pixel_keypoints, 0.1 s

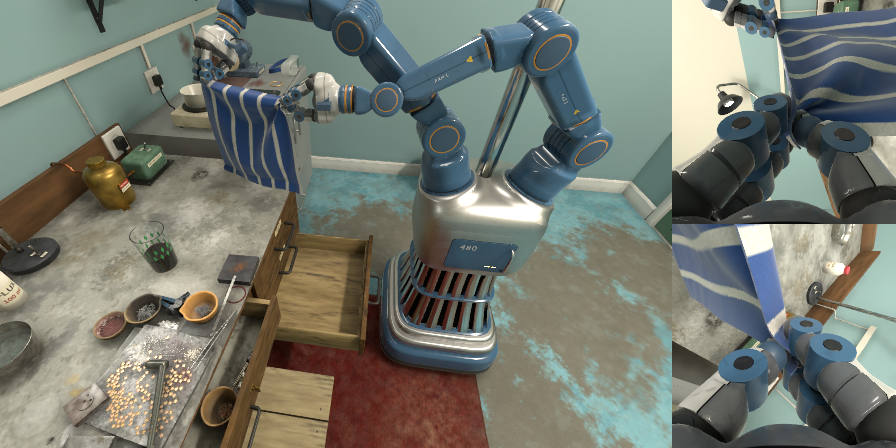R -330 -377 782, -45 89 9, -44 -14 -89, 0, tips 0 -4 116, 17 9 120, -18 6 119. L -104 -285 703, -99 -6 15, 6 73 68, 0, tips 0 12 116, 17 -2 116, -17 -2 117. Camera 1342, 1 -73 -69

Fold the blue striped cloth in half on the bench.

R390212502373282502367275502t500509495i497494497m503496498 L505314502455320504454307504t500497499i498502499m502503498
